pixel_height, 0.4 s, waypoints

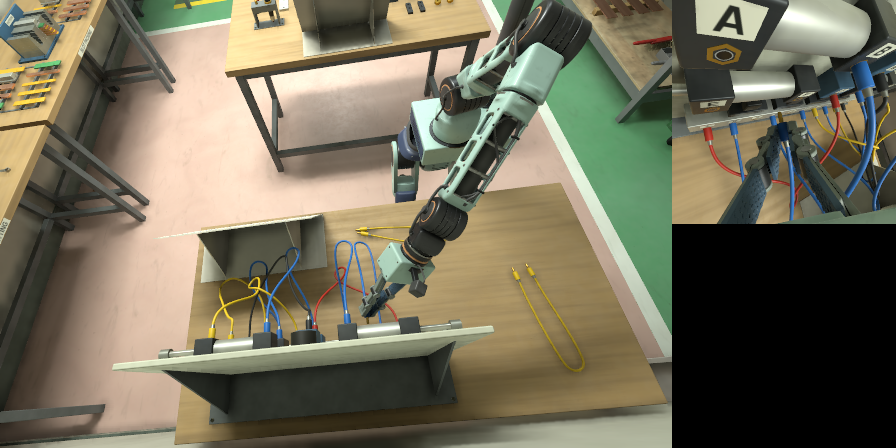R -3 761 161, -52 74 -42, -80 -59 -5, 13. Base. Camera 967, -10 89 45, 99 11 0

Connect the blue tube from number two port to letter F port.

R352309206497495503487 B500500500
